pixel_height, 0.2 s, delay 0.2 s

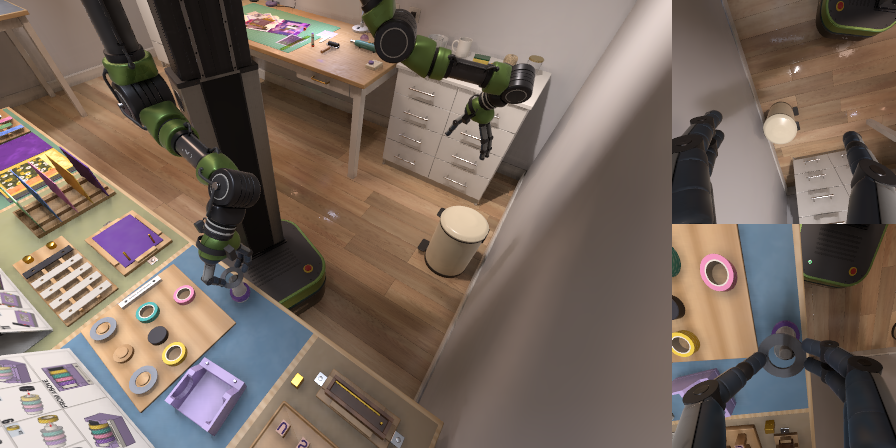R -229 649 391, 0 100 0, 61 1 79, 39, tips 0 -28 145, 12 27 146, -12 29 146. L 448 593 867, 0 100 0, -59 0 81, 126, tips 0 75 145, 12 -74 147, -12 -74 147. Base. Camera 761, 2 76 65, 100 -3 0

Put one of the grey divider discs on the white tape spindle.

R232275098500500500486t500512497i500492499m500491498 L465142169500500500500 B500500500
